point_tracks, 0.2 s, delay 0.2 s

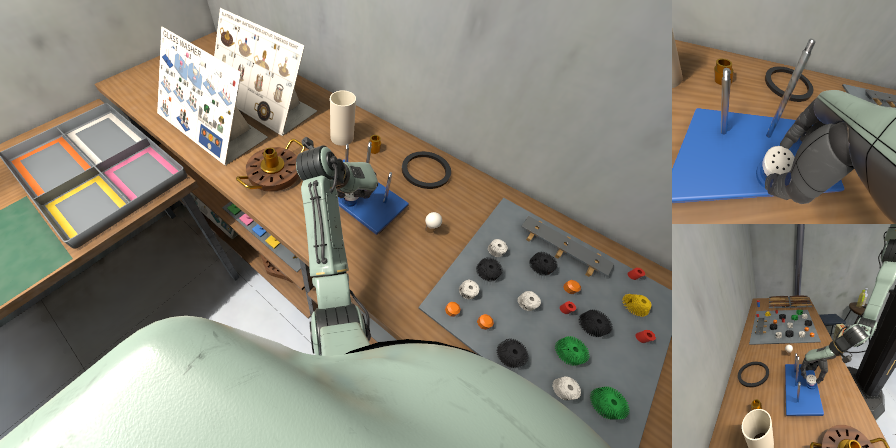R 47 -97 914, -9 35 93, 94 -29 20, 25, tips 19 25 149, 20 85 150, 8 54 76, -13 51 68. Base. Camera 767, 0 -57 -83
0: (357.8, 168.4, 0.802)
1: (344.0, 191.7, 0.909)
2: (358.5, 187.5, 0.918)
3: (0.019, 0.025, 0.149)
4: (0.020, 0.085, 0.150)
5: (0.008, 0.054, 0.076)
6: (-0.013, 0.051, 0.068)
base: (0.000, 0.000, 0.000)

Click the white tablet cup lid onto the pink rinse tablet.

0: (357.1, 167.7, 0.803)
1: (345.7, 190.2, 0.912)
2: (355.4, 187.4, 0.918)
3: (0.020, 0.038, 0.147)
4: (0.022, 0.072, 0.147)
5: (0.008, 0.053, 0.077)
